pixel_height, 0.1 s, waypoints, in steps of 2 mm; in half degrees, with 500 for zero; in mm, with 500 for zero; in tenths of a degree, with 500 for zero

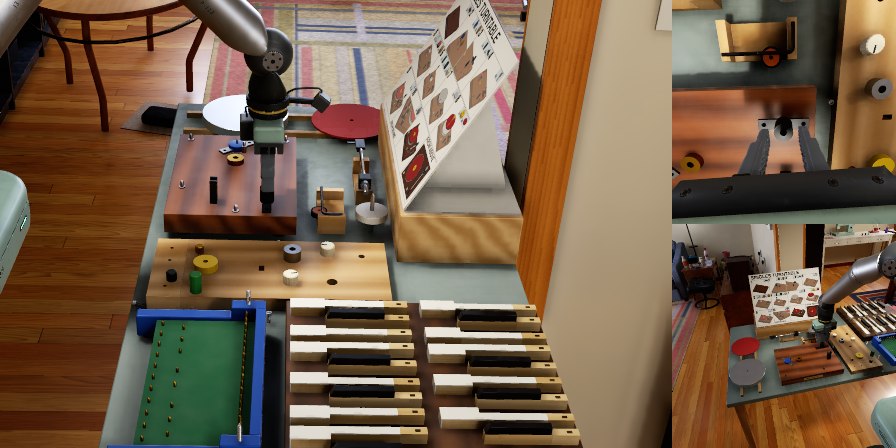R -76 817 1509, 0 100 1, 9 1 -100, 33. Base. Camera 1673, 2 51 86, 100 -5 0

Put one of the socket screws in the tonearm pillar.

R269172435500468500500 B500500500
